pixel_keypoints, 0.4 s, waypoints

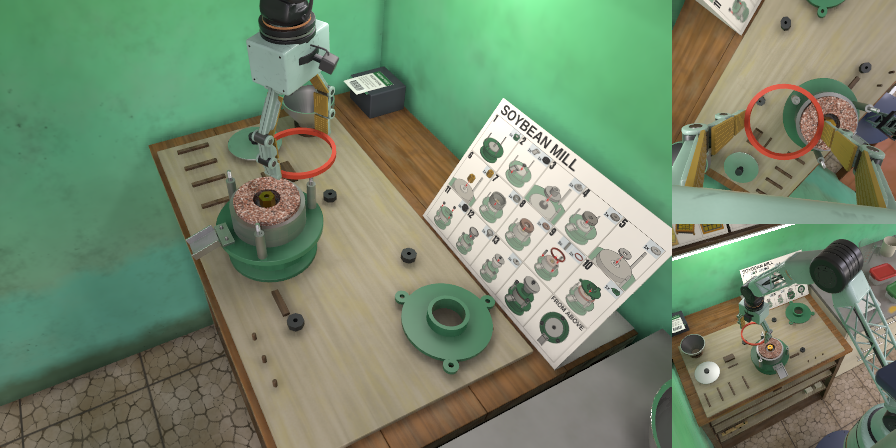R -72 -145 1015, 2 68 73, -58 61 -55, 142. Base. Camera 835, 0 -70 -72

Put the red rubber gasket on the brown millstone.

R424354456456402459404468458 B500499500
